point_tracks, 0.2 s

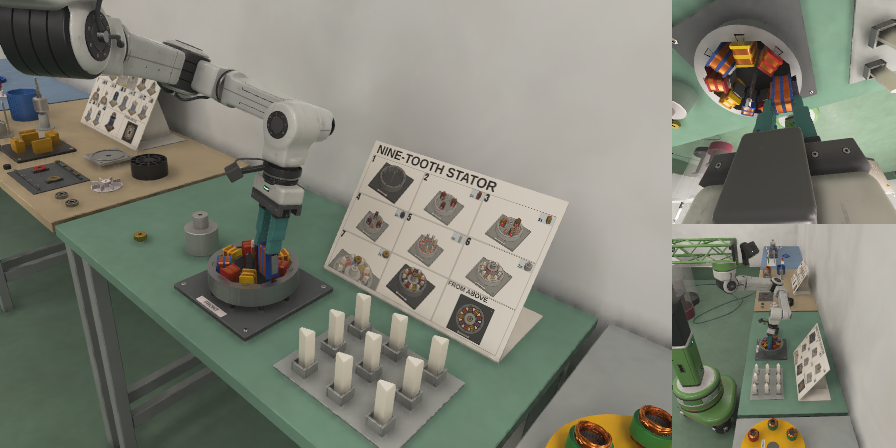R -126 35 961, -22 92 34, 60 40 -69, 28. Base. Camera 616, 5 -89 -46
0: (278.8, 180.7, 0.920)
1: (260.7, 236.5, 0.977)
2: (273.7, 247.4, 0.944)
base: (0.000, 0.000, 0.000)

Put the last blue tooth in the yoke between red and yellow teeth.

0: (279.0, 184.8, 0.923)
1: (264.5, 243.3, 0.970)
2: (270.0, 247.9, 0.956)
